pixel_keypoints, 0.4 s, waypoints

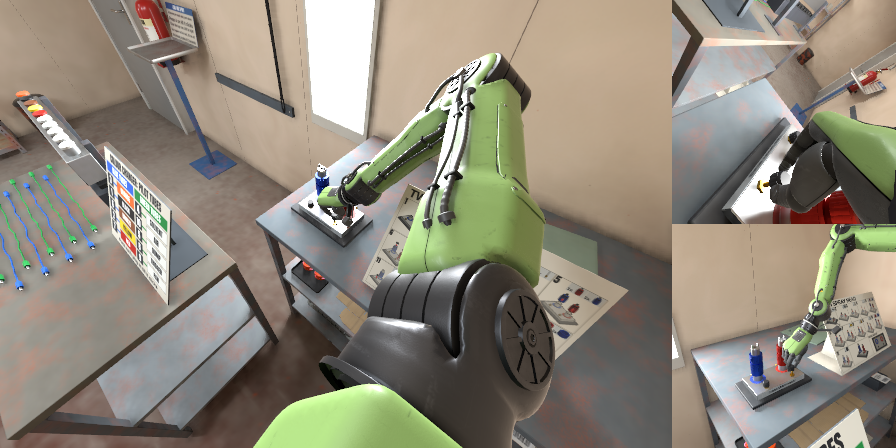R -6 -27 805, 13 45 88, -85 -41 33, 8, tips 15 31 124, 15 62 125, 7 45 63, -10 43 56. Base. Head -52 50. Camera 1514, 0 -64 -77

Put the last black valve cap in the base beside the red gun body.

R492455502500489504495486500t501509498i501491497m500500501r500500500 B500500500
